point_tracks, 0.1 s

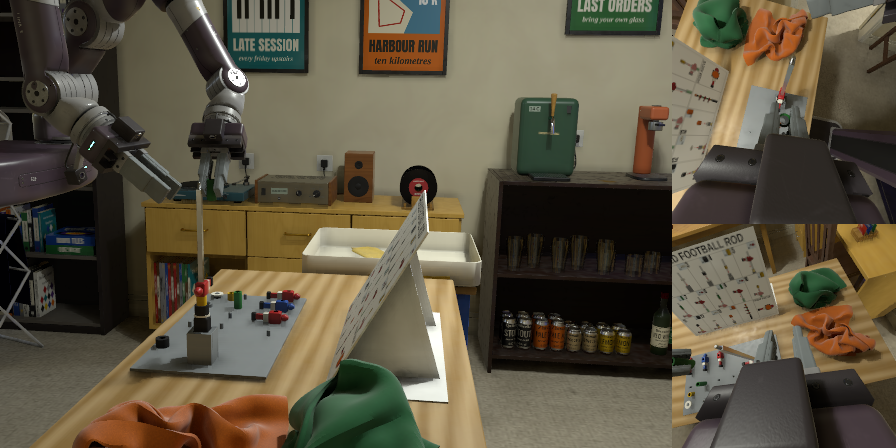R -252 -51 991, 76 64 -5, -22 19 -96, 26. L -216 -63 1163, -5 88 -48, -100 -2 7, 16. Base. Camera 466, 2 -98 -20
0: (102.7, 136.6, 0.996)
1: (170.7, 186.5, 1.013)
2: (156.4, 190.8, 0.969)
10: (219.1, 130.0, 1.220)
11: (199.5, 186.1, 1.164)
12: (220.0, 186.5, 1.161)
base: (0.000, 0.000, 0.000)

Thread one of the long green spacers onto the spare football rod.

0: (103.0, 136.6, 0.996)
1: (171.0, 186.4, 1.013)
2: (156.6, 190.8, 0.969)
10: (217.6, 109.9, 1.190)
11: (197.8, 166.3, 1.134)
12: (214.6, 166.7, 1.131)
